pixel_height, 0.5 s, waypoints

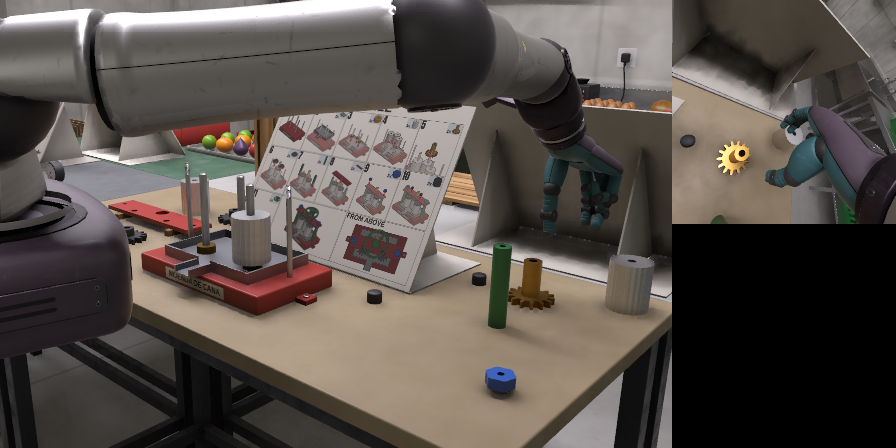R 325 264 930, -1 100 -1, 84 1 55, 72, tips 15 3 125, 24 90 125, 6 90 126, -10 40 66, -21 39 60. Base. Camera 391, 0 28 96, 100 -1 0

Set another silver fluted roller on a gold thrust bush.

R634237103501514499501t500500500i500500500m500500500r500500500l500500500
